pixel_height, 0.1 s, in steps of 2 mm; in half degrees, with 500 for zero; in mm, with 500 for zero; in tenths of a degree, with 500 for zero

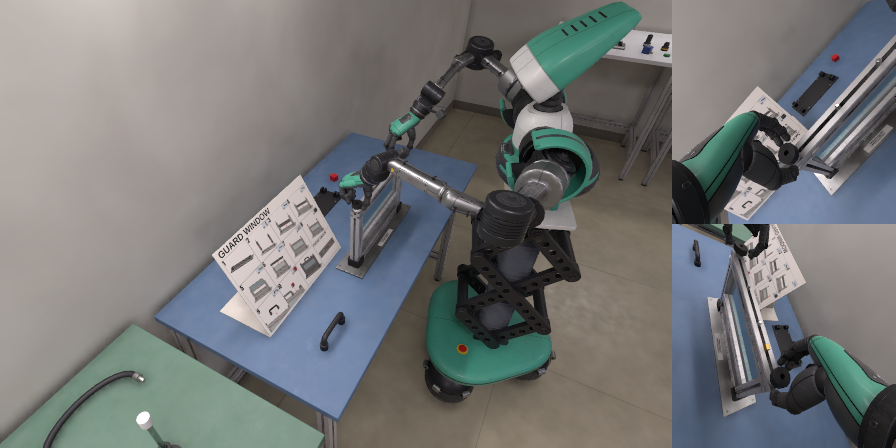R 216 766 1272, 1 100 1, -96 1 -29, 38, tips 15 20 124, 24 73 125, 6 73 125, -10 42 60, -22 40 54. L 54 765 983, 0 100 0, 71 0 -71, 39, tips 16 -20 124, 24 -74 126, 7 -74 125, -10 -41 61, -22 -40 54. Base. Camera 1791, -1 65 76, 100 1 0

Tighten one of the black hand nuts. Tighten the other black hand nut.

R399151512499453500501t500499500i500500500m500501500r500499505l500500504 L356202513500453500499t500500500i499501500m500500500r500500505l500501504 B500500500
